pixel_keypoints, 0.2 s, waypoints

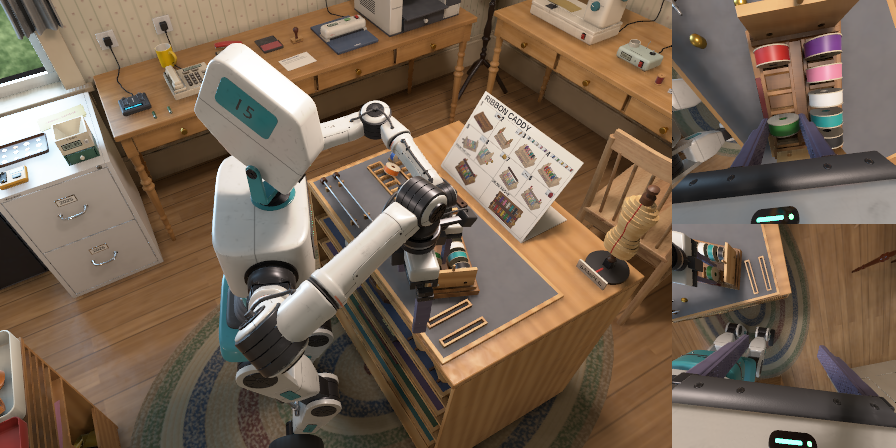R 144 136 932, 6 66 75, 11 74 -66, 128. L 276 103 1406, 6 65 76, 100 -9 0, 54. Base. Camera 1212, -6 -66 -75

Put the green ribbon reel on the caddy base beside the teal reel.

R578548500 L598514505609551504579555504 B500500500
